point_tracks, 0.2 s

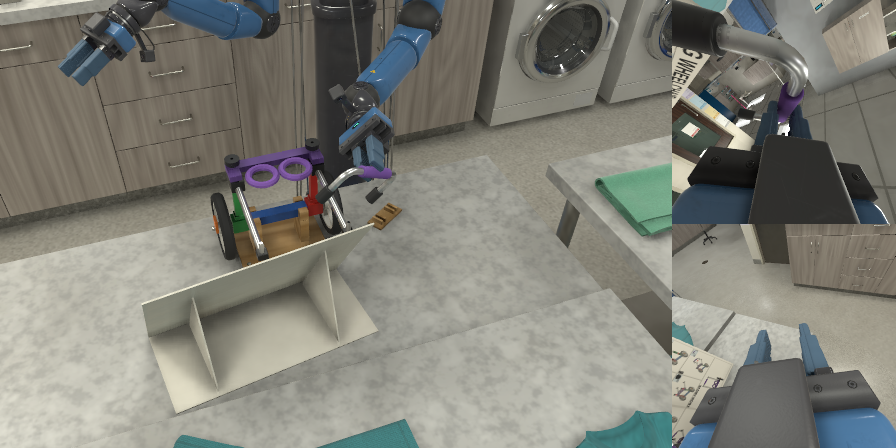R -505 -293 1265, -61 77 -20, -74 -46 49, 40. L 59 -97 1124, 4 65 -76, 69 -57 -44, 18. Base. Camera 1062, 0 -73 -68
0: (115.4, 27.6, 1.289)
1: (81.7, 76.8, 1.250)
2: (64.9, 66.1, 1.279)
10: (363.9, 129.0, 1.215)
11: (377.3, 159.8, 1.115)
12: (361.2, 173.4, 1.132)
base: (0.000, 0.000, 0.000)

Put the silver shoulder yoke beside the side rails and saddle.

0: (115.5, 27.4, 1.289)
1: (81.8, 76.7, 1.250)
2: (64.9, 65.9, 1.279)
10: (356.8, 130.9, 1.213)
11: (362.1, 163.3, 1.114)
12: (351.6, 174.1, 1.129)
